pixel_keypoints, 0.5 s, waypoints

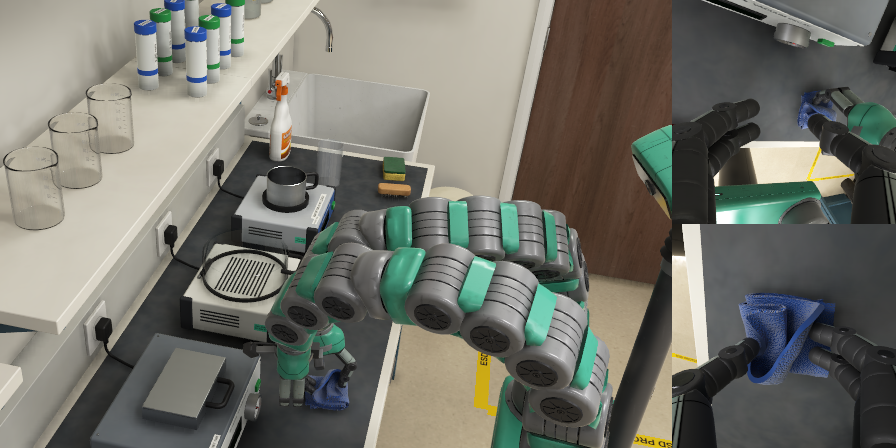R -18 319 1610, 10 84 54, -99 11 2, 42, tips 0 -30 145, 12 29 146, -12 30 146. L -77 279 1419, -7 61 79, 1 -79 61, 41, tips 0 30 145, 12 -29 147, -12 -29 146. Camera 1170, 7 -84 -53

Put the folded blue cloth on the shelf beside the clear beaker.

R481667500500732500477736500t500507499i500493499m500493499 L457684500456708501455759499t500500500i500500500m500500500
